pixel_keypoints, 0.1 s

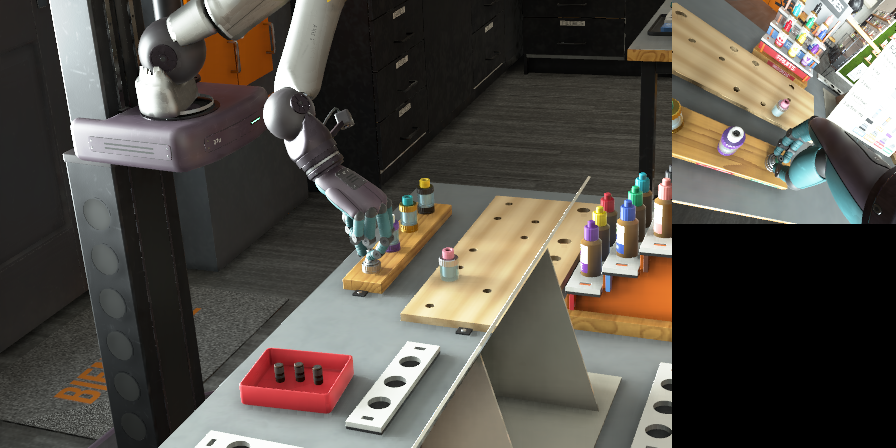R 51 39 1684, 8 91 41, 83 16 -54, 7, tips 15 34 124, 24 57 125, 6 54 124, -10 41 60, -21 40 54. Base. Camera 733, -8 -92 -38

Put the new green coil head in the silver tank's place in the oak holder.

R535411494524517498556526490t500483500i500518500m500522501r500500502l500500502 B500500500
